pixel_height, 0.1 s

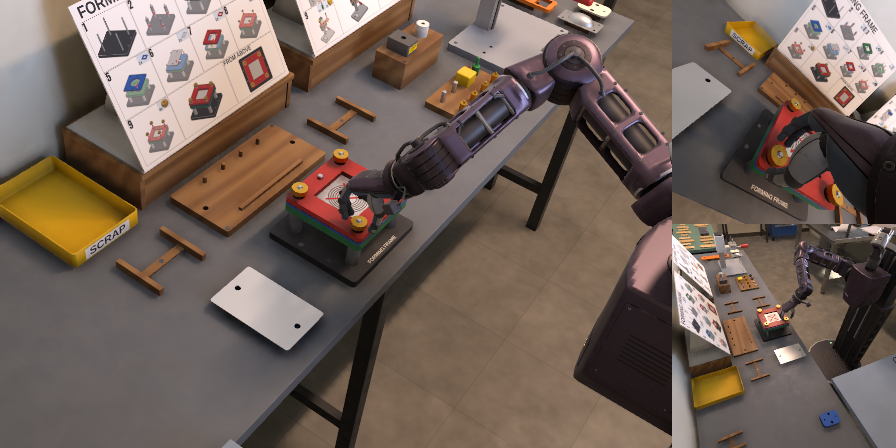R 151 959 1013, 0 100 0, -76 0 65, 38, tips 13 14 104, 20 65 106, 5 65 105, -8 34 56, -18 33 50. Base. Camera 1080, 8 69 72, 99 -11 0

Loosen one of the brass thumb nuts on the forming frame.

R359222115500499501501t500500500m500500500r500500500l500500499 B500500500
